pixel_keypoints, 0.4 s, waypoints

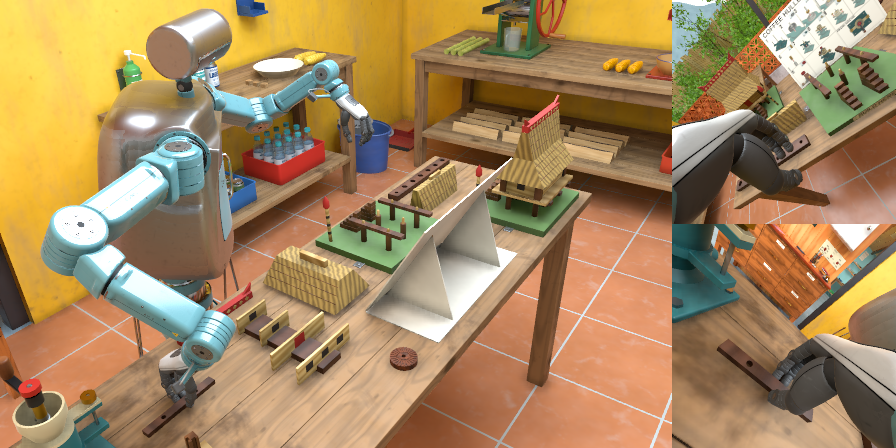R -297 339 1181, 4 87 50, -79 -28 55, 13, tips 15 31 124, 24 59 126, 7 60 125. L 62 -260 1862, 5 86 50, -87 -21 45, 27, tips 16 -26 124, 24 -68 126, 6 -68 125. Base. Camera 1641, -5 -87 -50

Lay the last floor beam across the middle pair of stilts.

R343652491358729494351722489t501514497i498493498m499493497 L518317500t500499500i500500500m500500500 B500500500
